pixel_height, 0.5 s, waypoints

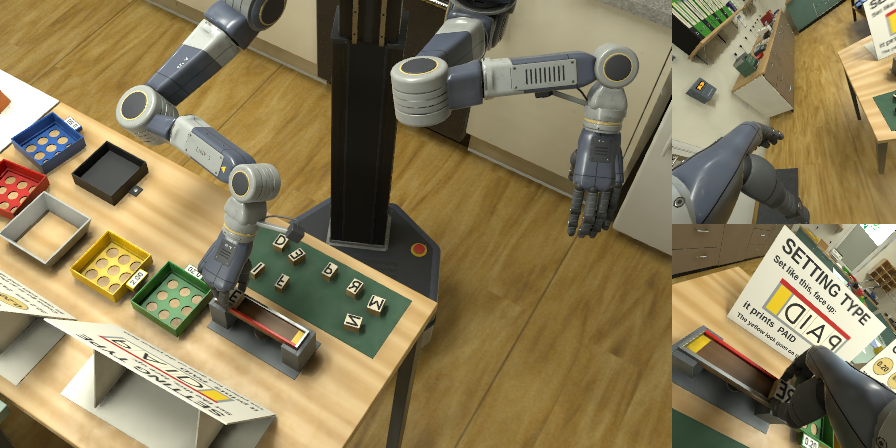R -172 1316 795, 1 100 3, -54 3 -84, 14, tips 15 27 124, 15 66 125, 7 46 63, -10 42 56, -22 42 51. L 414 1108 858, 0 100 0, 13 0 99, 96, tips 15 12 123, 21 -106 124, 4 -106 125, -13 -107 122, -28 -104 102. Base. Camera 1408, 1 81 59, 100 -1 0

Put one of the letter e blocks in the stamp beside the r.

R234295091497500501486t501507498i501493498m500499501r500501500l500500500 L574201299t500500500 B500500500
